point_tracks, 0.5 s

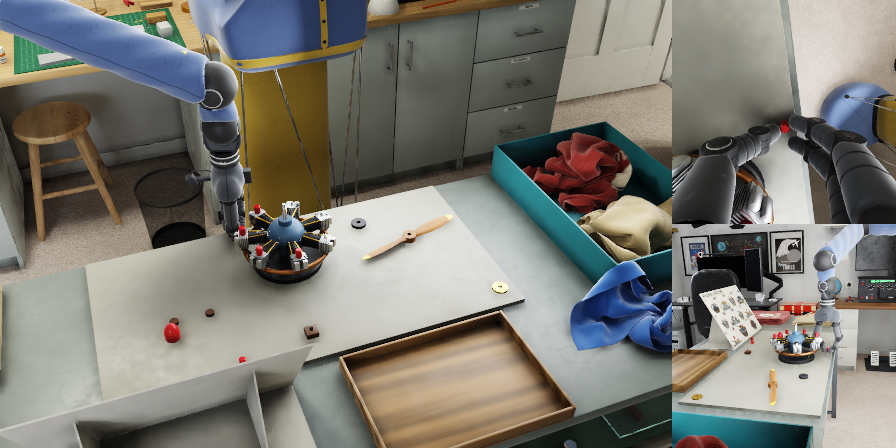R -225 8 1573, 1 77 64, -13 -63 77, 10, tips 0 -16 177, 15 16 178, -15 16 178. Base. Camera 1014, -1 -78 -62
0: (227.4, 182.9, 1.497)
1: (233.4, 231.0, 1.562)
2: (233.1, 222.5, 1.584)
3: (0.000, -0.016, 0.177)
4: (0.015, 0.016, 0.178)
5: (-0.015, 0.016, 0.178)
base: (0.000, 0.000, 0.000)

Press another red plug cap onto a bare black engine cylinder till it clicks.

0: (227.5, 183.1, 1.497)
1: (233.4, 230.2, 1.564)
2: (233.2, 223.7, 1.582)
3: (0.000, -0.014, 0.177)
4: (0.015, 0.014, 0.178)
5: (-0.015, 0.008, 0.178)
